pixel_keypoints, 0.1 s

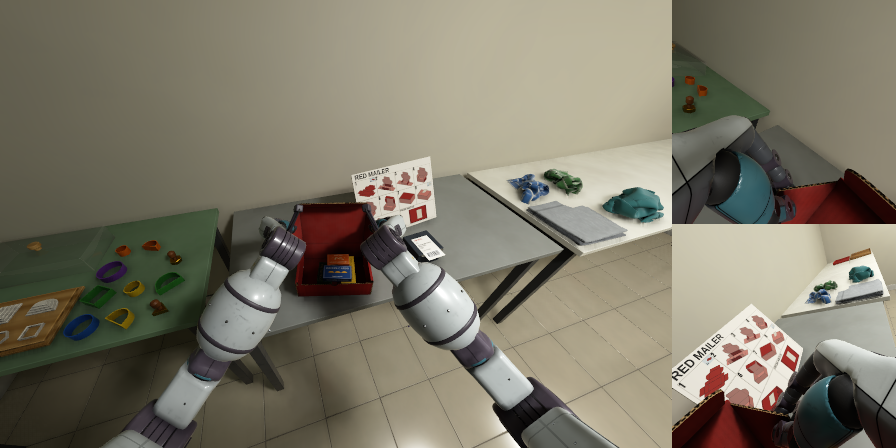R 136 6 775, -34 1 94, 91 -25 33, 0, tips 21 47 153, 30 65 153, 5 65 154. L -158 11 770, 31 0 95, 93 22 -30, 0, tips 21 -48 153, 31 -66 155, 6 -67 154. Base. Head 0 42. Camera 1518, 0 -74 -67

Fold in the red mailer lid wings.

R556502500534503501539501501t502519493i499490496m501491495 L435504499457504501452502500t502480492i498516494m501505497 B500500500
